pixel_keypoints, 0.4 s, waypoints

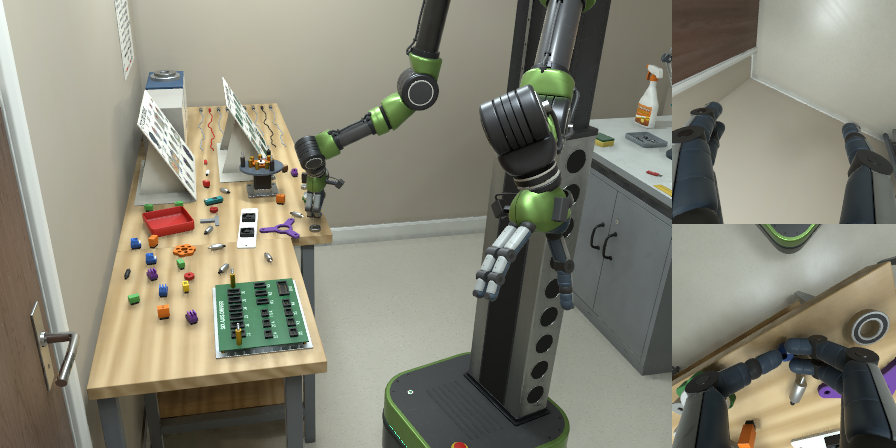R -58 -27 2005, -1 90 44, -25 42 -87, 4, tips 0 -10 129, 12 9 131, -12 12 131. L 260 95 892, -16 99 -3, 87 15 47, 126, tips 0 75 145, 12 -74 147, -12 -74 147. Base. Camera 1654, 1 -90 -43

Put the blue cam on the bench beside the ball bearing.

R480431500481484498479487502t500500501i500499500m500499500 L703473500728611500649594500
